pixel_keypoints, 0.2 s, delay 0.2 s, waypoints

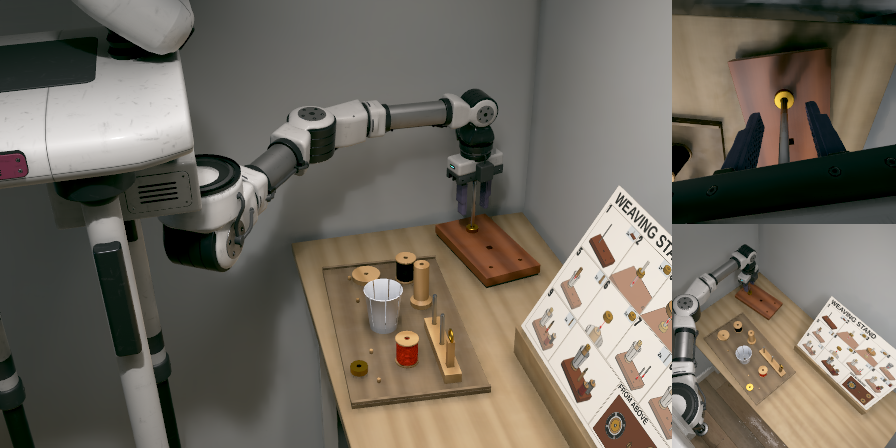R 294 -41 1870, 4 86 51, 89 -26 37, 45. Base. Camera 1857, -4 -86 -51

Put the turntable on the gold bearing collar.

R637391498622472498648461498 B500500500
